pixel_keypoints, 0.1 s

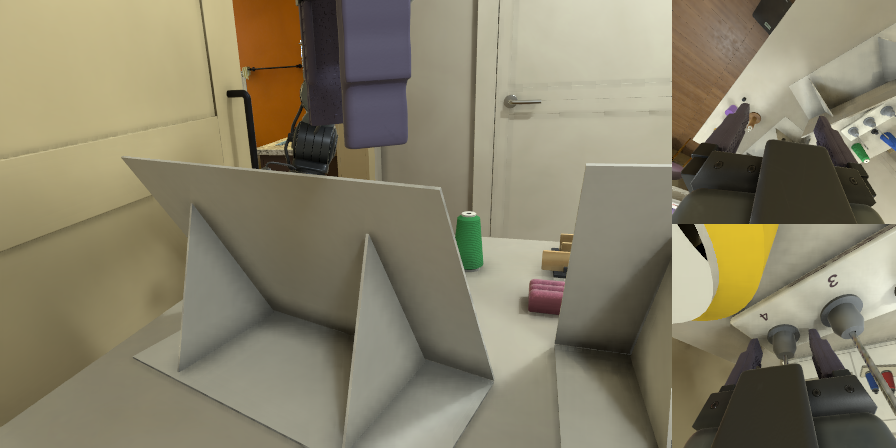R -75 62 843, -18 98 3, 75 16 -64, 68. L 7 -63 269, 6 95 31, -21 -29 93, 94. Base. Camera 355, -6 -95 -31

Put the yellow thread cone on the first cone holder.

R470437499441531499477545500 L498073500 B500500500
